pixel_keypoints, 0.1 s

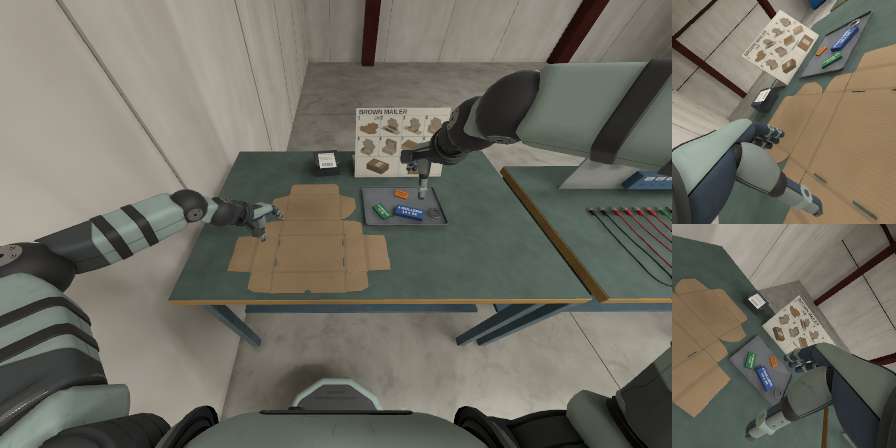R 181 -99 506, 0 64 77, 0 -77 64, 81, tips 13 -10 103, 18 89 104, 3 90 105, -11 90 102. L -203 7 708, 11 61 79, -38 76 -53, 81, tips 13 10 103, 18 -89 104, 3 -89 105, -11 -90 102. Base. Head 0 50. Camera 1557, 0 -64 -77

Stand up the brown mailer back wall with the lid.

R596357499584456500574414500 L403462504411520502427483505 B500500500 E499500
